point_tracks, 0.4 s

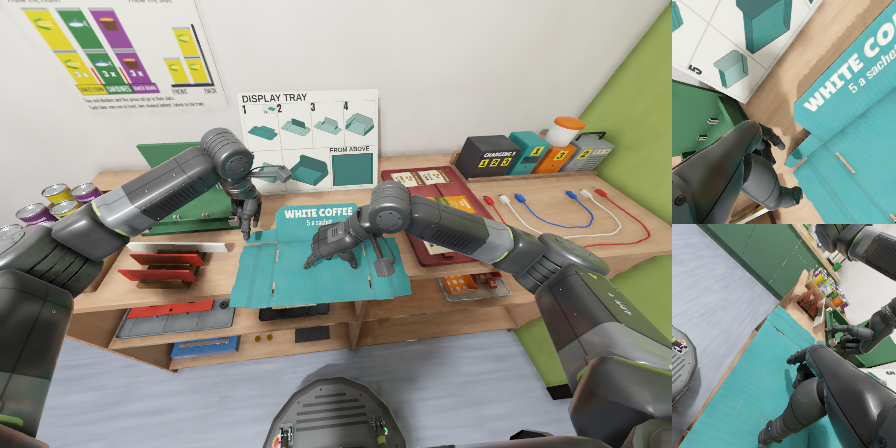R -13 99 533, -1 59 81, -100 1 -2, 72, tips 16 -12 123, 15 105 124, 6 44 74, -10 40 66, -21 39 60. L -220 12 581, -15 92 37, 6 39 -92, 40, tips 15 -9 125, 15 -84 126, 6 -43 74, -10 -40 66, -21 -39 60. Base. Head -5 44. Camera 497, 1 -67 -74
0: (328.6, 237.5, 0.436)
1: (348.6, 264.3, 0.533)
2: (310.0, 264.9, 0.532)
3: (0.016, -0.012, 0.123)
4: (0.015, 0.105, 0.124)
5: (0.006, 0.044, 0.074)
6: (-0.010, 0.040, 0.066)
7: (-0.021, 0.039, 0.060)
10: (250.7, 181.9, 0.536)
11: (246.7, 232.3, 0.553)
12: (253.3, 223.0, 0.608)
13: (0.015, -0.009, 0.125)
14: (0.015, -0.084, 0.126)
15: (0.006, -0.043, 0.074)
16: (-0.010, -0.040, 0.066)
17: (-0.021, -0.039, 0.060)
base: (0.000, 0.000, 0.000)
head: (-0.086, 0.767)

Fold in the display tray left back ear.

0: (328.5, 242.5, 0.447)
1: (348.1, 267.7, 0.545)
2: (310.2, 268.3, 0.543)
3: (0.015, -0.012, 0.123)
4: (0.016, 0.106, 0.124)
7: (-0.021, 0.039, 0.059)
10: (251.2, 187.0, 0.542)
11: (247.3, 236.6, 0.560)
12: (253.7, 227.1, 0.614)
13: (0.015, -0.010, 0.125)
16: (-0.010, -0.041, 0.066)
